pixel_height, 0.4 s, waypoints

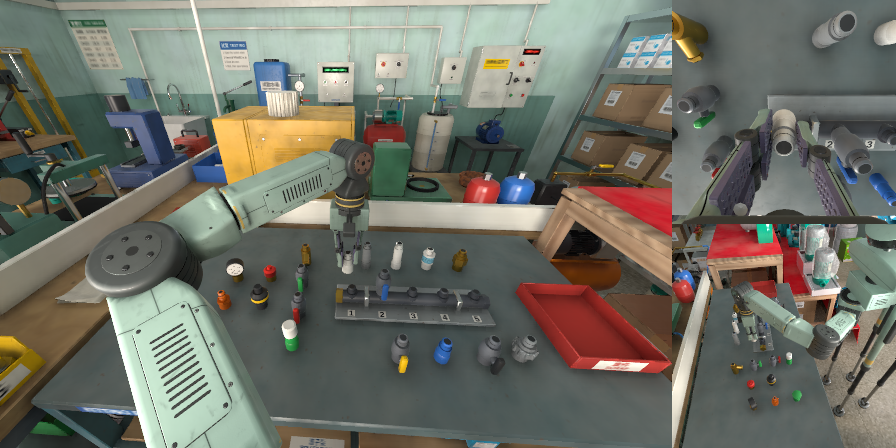R 30 395 469, 0 100 -1, 100 0 -6, 23. Base. Camera 516, 0 54 84, 100 0 0

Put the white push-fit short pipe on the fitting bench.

R338239109501500500491 B500500500
